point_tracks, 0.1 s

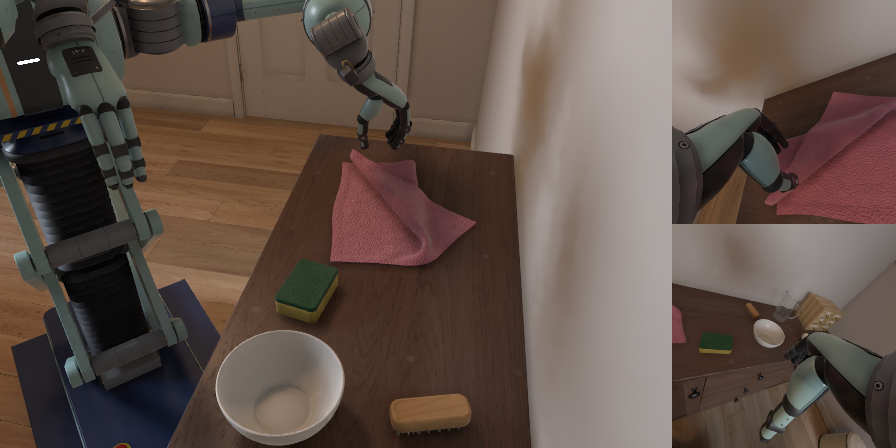R -272 -90 723, 0 79 61, 54 52 -66, 96, tips 15 -12 123, 21 106 124, 4 106 125, -13 107 122. L 80 -149 1038, -12 78 61, -95 8 -29, 41, tips 15 -19 124, 21 -75 126, 4 -74 126, -13 -75 122. Camera 1418, 0 -79 -61
0: (95.7, 60.6, 0.650)
1: (107.2, 133.1, 0.762)
2: (134.1, 172.9, 0.685)
3: (0.015, -0.012, 0.123)
4: (0.021, 0.106, 0.124)
5: (0.004, 0.106, 0.125)
6: (-0.013, 0.107, 0.122)
10: (390.9, 79.0, 0.964)
11: (363.4, 141.5, 1.029)
12: (394.4, 140.2, 1.047)
13: (0.015, -0.019, 0.124)
14: (0.021, -0.075, 0.126)
15: (0.004, -0.074, 0.126)
16: (-0.013, -0.075, 0.122)

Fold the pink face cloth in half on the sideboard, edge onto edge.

0: (95.5, 60.3, 0.650)
1: (107.0, 132.9, 0.762)
2: (134.0, 172.7, 0.685)
10: (412.7, 88.7, 0.930)
11: (387.5, 155.3, 0.992)
12: (417.0, 149.3, 1.015)
13: (0.015, -0.018, 0.124)
14: (0.021, -0.075, 0.125)
15: (0.004, -0.075, 0.125)
16: (-0.012, -0.075, 0.122)
